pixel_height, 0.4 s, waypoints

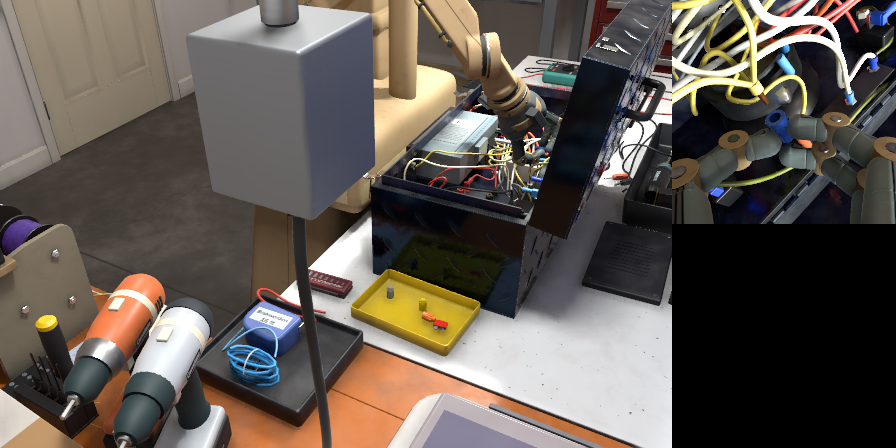R 315 494 949, 56 80 22, 67 -59 45, 0, tips 0 -9 109, 10 8 109, -10 3 108. Camera 647, -3 54 84, 100 5 0

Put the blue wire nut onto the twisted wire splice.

R545157140499500500499t500502499i500496497m500501500
